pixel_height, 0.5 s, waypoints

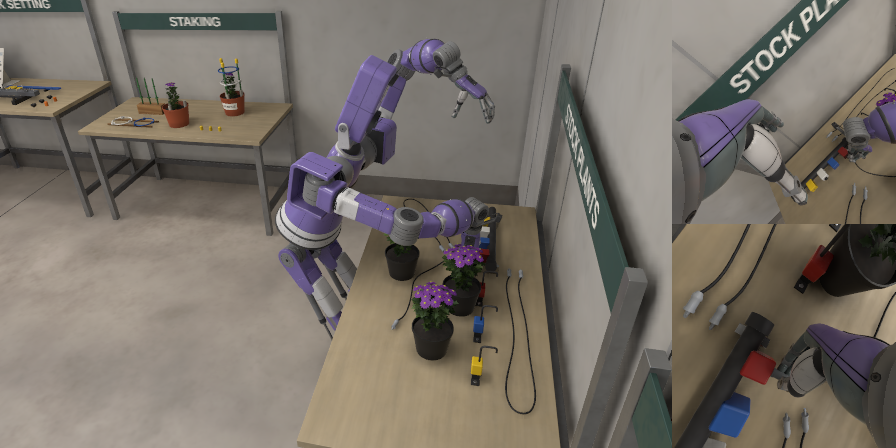R 436 1178 1579, 17 76 63, -29 65 -70, 7, tips 10 36 124, 19 58 125, 5 59 125, -10 43 56. L 422 704 1715, 0 100 0, -87 0 49, 96, tips 15 12 123, 21 -106 124, 4 -106 125, -13 -107 122. Base. Camera 1231, -3 54 84, 100 5 0

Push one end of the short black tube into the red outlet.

R473253054500501499493t510537481i501482492m500482491r500500500 L471116526500500500500 B500500500
